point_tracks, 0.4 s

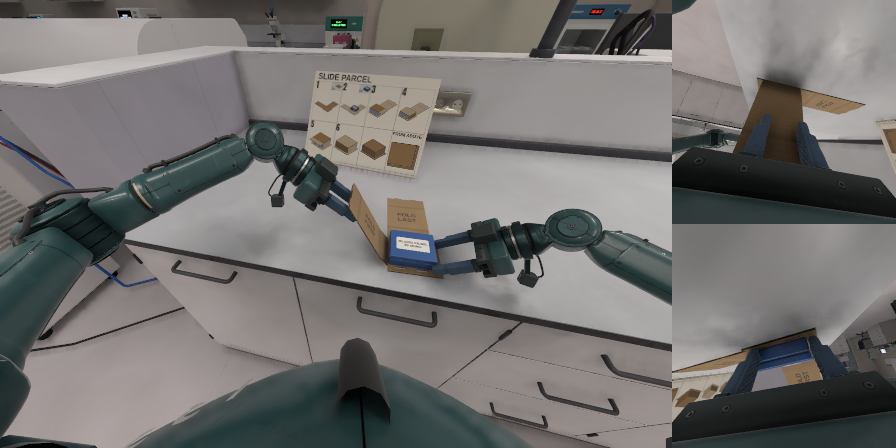R 226 70 489, -75 28 59, -33 62 -71, 68. L 36 -33 467, 78 53 34, 14 -67 73, 36. Base. Camera 1302, 0 -74 -68
0: (504.5, 242.5, 0.418)
1: (438.5, 241.7, 0.521)
2: (438.5, 270.7, 0.458)
10: (305.1, 172.5, 0.426)
11: (353.6, 199.3, 0.487)
12: (351.3, 216.2, 0.446)
base: (0.000, 0.000, 0.000)

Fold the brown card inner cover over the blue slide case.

0: (503.9, 242.9, 0.419)
1: (438.3, 242.4, 0.522)
2: (438.2, 271.3, 0.459)
10: (317.4, 168.2, 0.418)
11: (365.4, 196.7, 0.477)
12: (363.5, 213.6, 0.436)
